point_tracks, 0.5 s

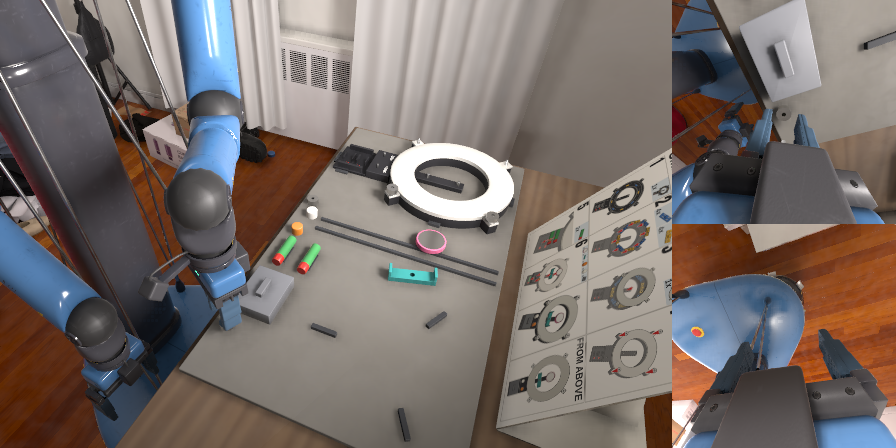R -392 317 872, -3 73 69, -47 60 -65, 94. L -171 133 700, -3 73 69, 60 56 -57, 34. Base. Camera 1393, 3 -73 -69
0: (110.8, 355.2, 0.790)
1: (152.0, 364.5, 0.909)
2: (106.5, 414.1, 0.835)
10: (211.4, 256.5, 0.617)
11: (232.0, 321.3, 0.684)
12: (215.7, 297.8, 0.715)
base: (0.000, 0.000, 0.000)

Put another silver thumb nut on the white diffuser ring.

0: (110.8, 355.3, 0.790)
1: (152.0, 364.6, 0.909)
2: (106.5, 414.2, 0.835)
10: (212.1, 265.8, 0.628)
11: (233.8, 327.8, 0.696)
12: (215.1, 305.9, 0.724)
